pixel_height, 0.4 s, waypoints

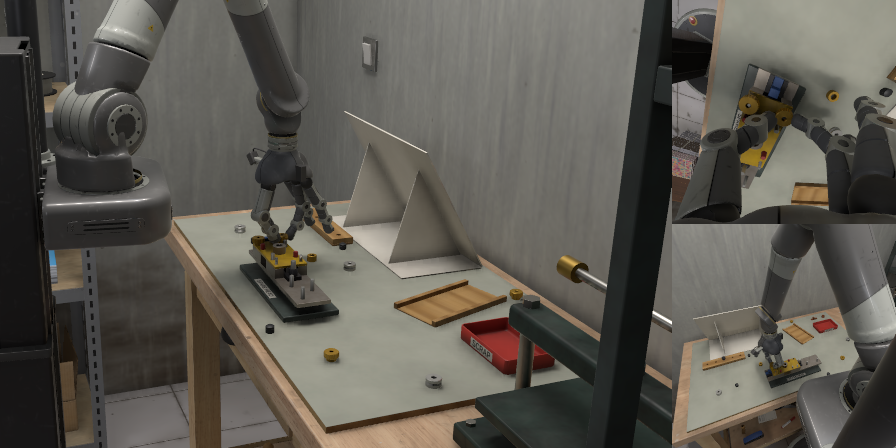R -93 604 1742, 1 100 1, 74 -1 68, 17, tips 0 -22 176, 30 99 175, 0 19 178, -30 99 175. Base. Camera 707, 1 32 95, 100 -3 0

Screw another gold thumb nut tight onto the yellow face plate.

R282230103500500500499t500498500i500500500m500501501r500500499 B500500500
